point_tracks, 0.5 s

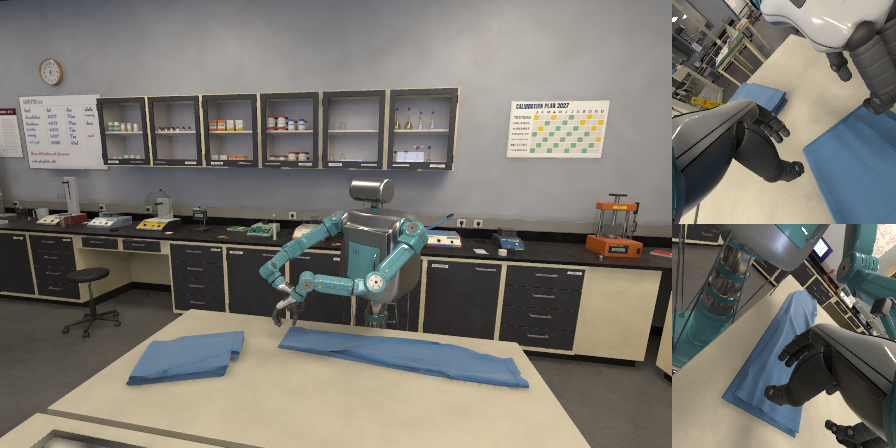R -197 403 1484, 6 99 15, 96 -2 -27, 44, tips 15 18 124, 21 76 125, 4 76 125. L -212 428 1356, 4 99 17, 99 -2 -15, 44, tips 15 -17 124, 21 -76 125, 4 -76 125. Base. Camera 778, 1 -98 -18
0: (291.4, 283.8, 1.466)
1: (287.2, 307.7, 1.493)
2: (299.6, 308.5, 1.476)
3: (0.015, 0.018, 0.124)
4: (0.021, 0.076, 0.125)
5: (0.004, 0.076, 0.125)
10: (284.0, 295.7, 1.336)
11: (293.1, 322.2, 1.351)
12: (278.7, 321.8, 1.361)
13: (0.015, -0.017, 0.124)
14: (0.021, -0.076, 0.125)
15: (0.004, -0.076, 0.125)
base: (0.000, 0.000, 0.000)

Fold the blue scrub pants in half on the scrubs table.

0: (291.4, 290.7, 1.472)
1: (287.2, 314.4, 1.499)
2: (299.7, 315.2, 1.482)
3: (0.015, 0.017, 0.124)
10: (284.2, 303.2, 1.342)
11: (293.3, 329.5, 1.357)
12: (278.9, 329.0, 1.367)
15: (0.004, -0.077, 0.125)
